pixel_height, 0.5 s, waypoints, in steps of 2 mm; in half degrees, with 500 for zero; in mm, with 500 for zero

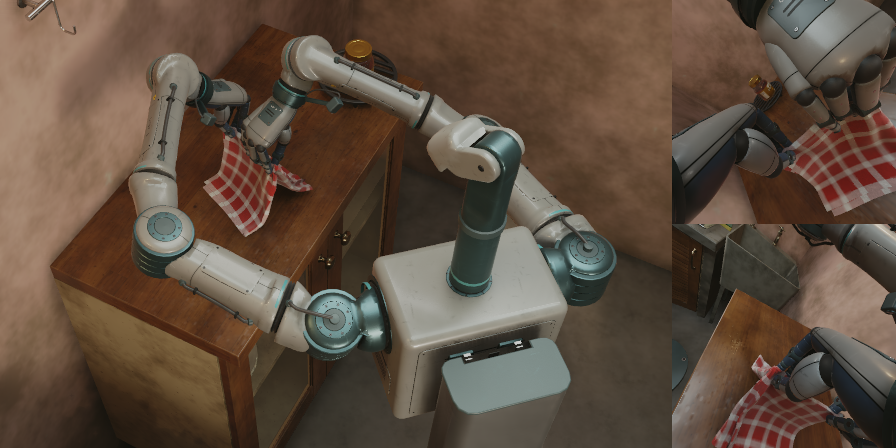R -103 1325 1171, 0 100 0, -75 0 -66, 0, tips 15 41 122, 21 57 122, 4 52 125, -13 49 120, -28 65 107. L -179 1326 1261, 0 100 0, -76 0 -66, 0, tips 16 -41 122, 21 -56 121, 4 -53 123, -13 -48 119, -28 -50 106. Camera 2358, 1 79 61, 100 -1 0

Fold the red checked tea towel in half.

R270156534500496500500t502520491i500493498m501491496r500500500l500499500 L231122533500495500500t501481491i499512496m500506497r500500500l500500500
